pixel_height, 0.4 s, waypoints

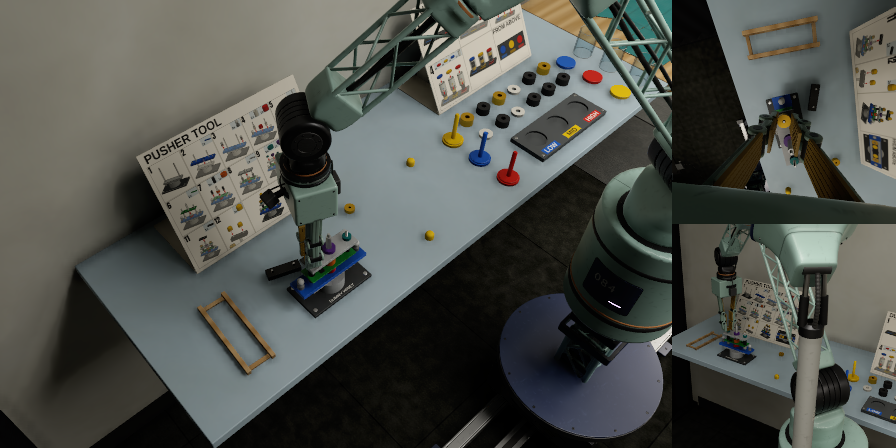R -56 1039 792, 0 100 0, -35 0 94, 25. Base. Camera 1197, 0 77 64, 100 0 0

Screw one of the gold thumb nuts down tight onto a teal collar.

R309251160500501500511 B500500500
